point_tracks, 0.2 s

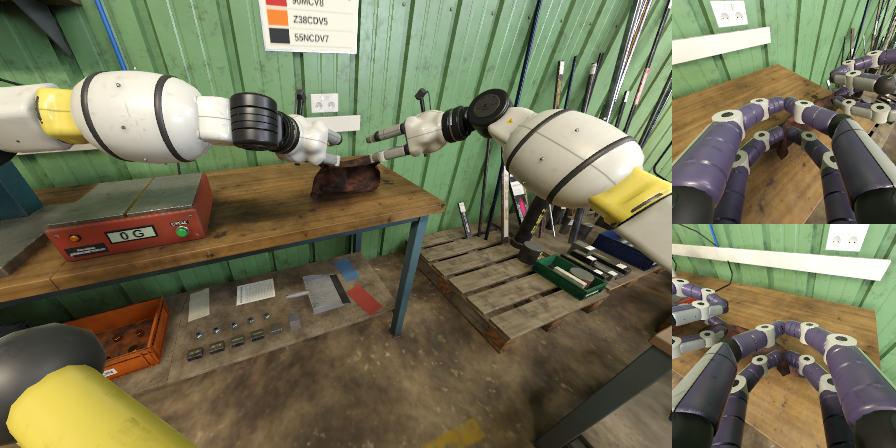R 134 -258 799, -68 -1 74, 68 -38 62, 0, tips 29 -8 235, 29 11 236, -29 11 236, -29 -14 236. L -35 -232 754, 34 -13 93, 93 19 -32, 0, tips 29 9 235, 29 -9 235, -29 -10 235, -29 15 235. Camera 1260, 0 -85 -53
0: (406.9, 137.4, 0.710)
1: (373.1, 146.9, 0.792)
2: (376.5, 145.9, 0.805)
3: (0.029, -0.008, 0.235)
4: (0.029, 0.011, 0.236)
5: (-0.029, 0.011, 0.236)
6: (-0.029, -0.014, 0.236)
10: (306.9, 143.6, 0.643)
11: (326.9, 150.6, 0.751)
12: (321.1, 150.0, 0.758)
13: (0.029, 0.009, 0.235)
14: (0.029, -0.009, 0.235)
15: (-0.029, -0.010, 0.235)
16: (-0.029, 0.015, 0.235)

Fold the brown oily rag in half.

0: (403.2, 122.4, 0.703)
1: (371.2, 131.2, 0.791)
2: (375.2, 130.4, 0.802)
3: (0.029, 0.018, 0.221)
4: (0.029, -0.028, 0.214)
5: (-0.029, -0.029, 0.214)
6: (-0.029, 0.027, 0.214)
10: (306.1, 126.9, 0.641)
11: (324.4, 134.4, 0.750)
12: (318.5, 134.0, 0.756)
13: (0.029, -0.017, 0.221)
14: (0.029, 0.030, 0.214)
15: (-0.029, 0.028, 0.214)
16: (-0.029, -0.024, 0.214)
